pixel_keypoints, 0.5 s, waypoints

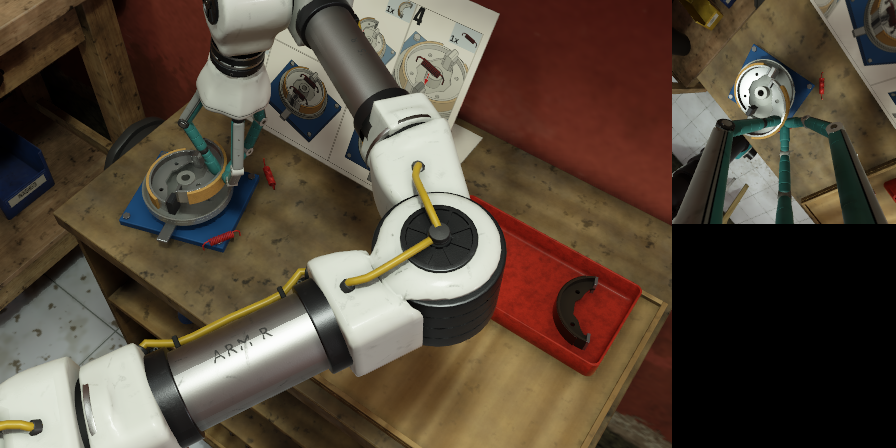R -147 -71 988, -19 55 81, 95 32 0, 3, tips 0 -11 199, 4 4 199, -5 4 198. Base. Camera 858, 0 -59 -81

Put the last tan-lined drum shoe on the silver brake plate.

R390335522379417521391425521t500511496i488491494m510493495 B500500500
